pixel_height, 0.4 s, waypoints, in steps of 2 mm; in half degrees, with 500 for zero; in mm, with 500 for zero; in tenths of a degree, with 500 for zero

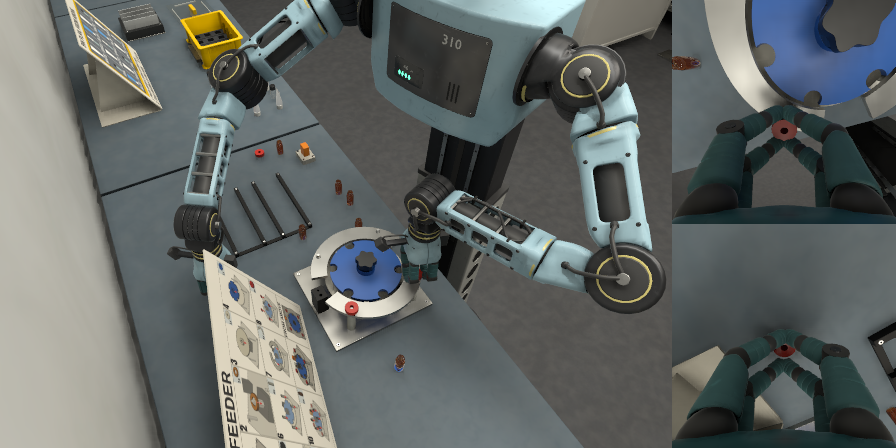R -271 876 569, 0 100 -1, 17 1 98, 0, tips 19 -2 130, 19 6 131, -19 3 130, -19 -5 130. L 150 798 550, 0 100 0, -14 0 99, 0, tips 19 5 130, 19 -7 130, -19 -6 130, -19 6 130. Base. Camera 1753, -1 76 65, 100 2 0

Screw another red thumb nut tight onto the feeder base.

R221288438500500500501t500506497i500489494m500489495r500511494 L415273476500500500500t500494497i500512494m500510495r500490495 B500500500
